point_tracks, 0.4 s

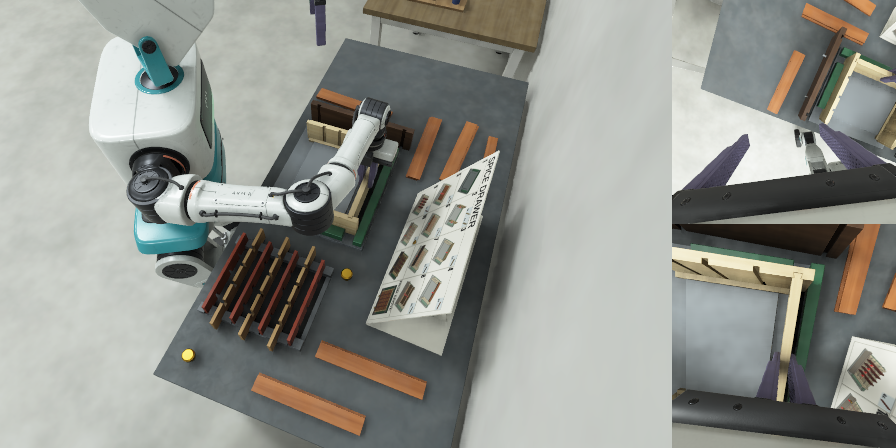R 85 -119 1177, 0 50 87, 94 31 -17, 14. L -51 -548 1163, 0 51 86, 16 85 -50, 128. Base. Camera 1021, 0 -51 -86
0: (368.6, 152.3, 1.073)
1: (359.6, 178.4, 1.180)
2: (371.3, 181.9, 1.174)
10: (314.9, -20.2, 1.060)
11: (320.3, 40.7, 1.126)
12: (313.1, 7.4, 1.200)
base: (0.000, 0.000, 0.000)

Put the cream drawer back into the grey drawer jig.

0: (368.6, 153.4, 1.077)
1: (362.0, 179.9, 1.183)
2: (368.9, 182.1, 1.179)
10: (314.8, -20.1, 1.060)
11: (320.3, 40.8, 1.127)
12: (313.0, 7.5, 1.201)
